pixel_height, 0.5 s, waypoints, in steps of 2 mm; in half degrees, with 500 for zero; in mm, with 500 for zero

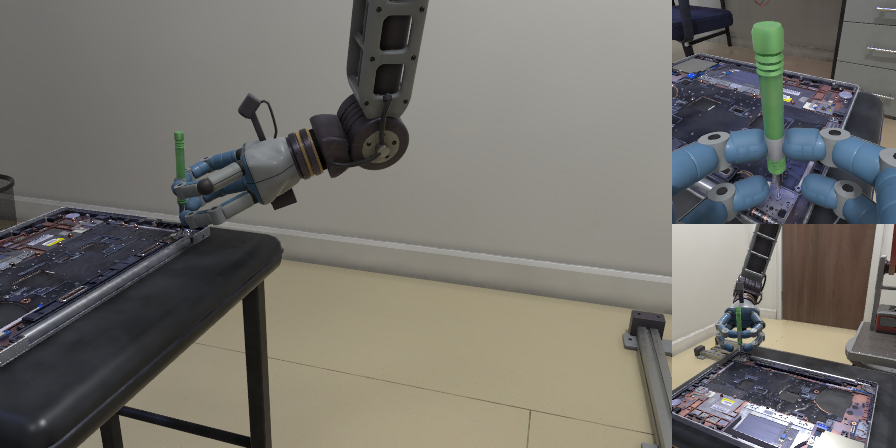R -192 221 709, -94 32 -12, -13 -2 99, 6, tips 18 -15 131, 18 6 130, -18 19 138, -18 -18 137. Camera 751, 0 34 94, 100 0 0

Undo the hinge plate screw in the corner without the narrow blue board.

R178200264500500500494t500507496i500489494m500500500r500500500
